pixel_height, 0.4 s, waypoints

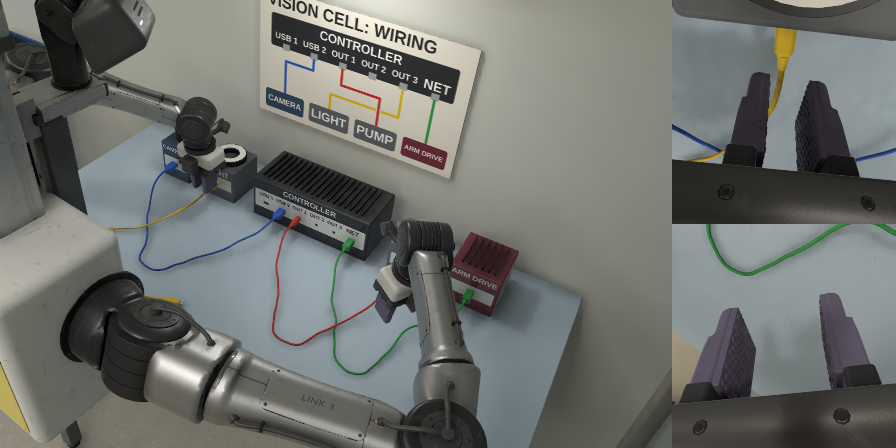R 172 810 742, -9 98 15, 86 0 50, 45. L -229 889 1160, 3 100 6, 84 1 -55, 21. Base. Camera 968, 5 65 76, 100 -8 0

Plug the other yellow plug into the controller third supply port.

R396305158500500500500 L188205086499541500512 B500500500
